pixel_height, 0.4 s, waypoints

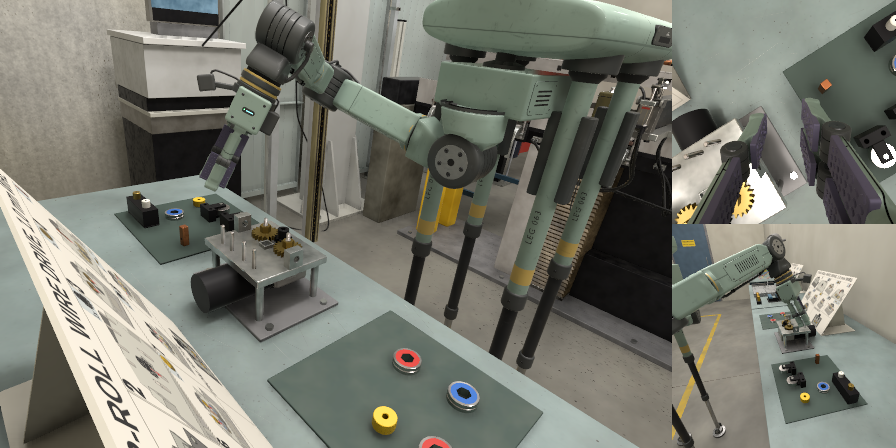R -175 233 635, -41 90 -16, -19 9 98, 28. Base. Camera 390, 4 43 90, 100 -9 0

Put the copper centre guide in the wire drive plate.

R193187122506450504500 B500500500
